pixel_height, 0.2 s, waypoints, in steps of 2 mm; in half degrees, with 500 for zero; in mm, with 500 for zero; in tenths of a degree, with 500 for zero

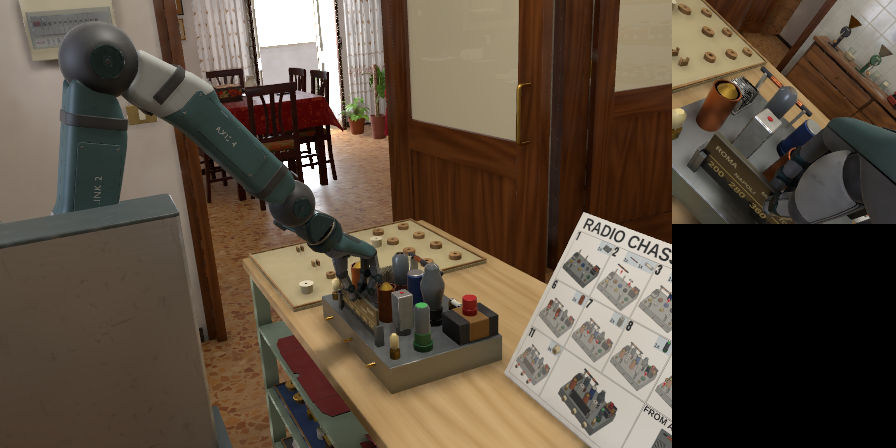R -1 485 1040, 0 100 6, 89 -2 46, 0, tips 14 39 125, 20 55 125, 3 53 125. Base. Camera 1422, -3 32 95, 100 8 0

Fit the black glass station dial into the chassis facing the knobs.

R356294466500500500501t500519492i500488495m501493497 B500500500
